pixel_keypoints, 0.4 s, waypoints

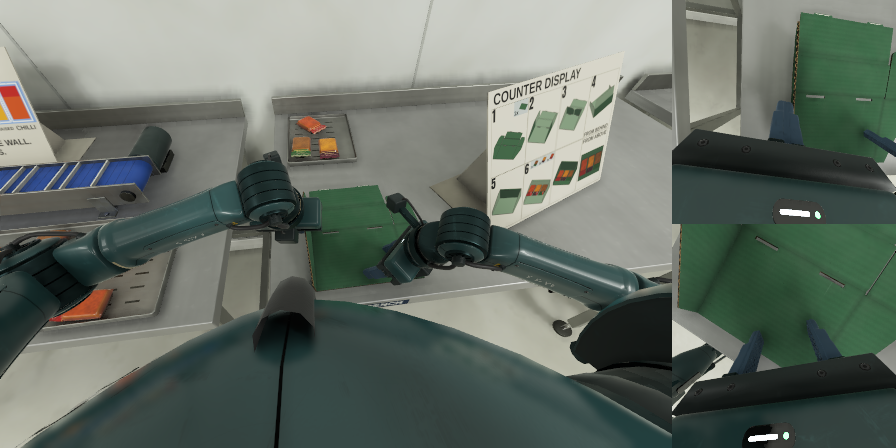R 89 75 530, -39 29 88, 63 -61 48, 61. L -75 7 524, 5 23 97, 100 -1 -4, 0. Base. Head -8 52. Camera 481, 0 -62 -79

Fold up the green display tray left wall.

R580539518530579511553537516 L464476563489505535480503544 B500500500
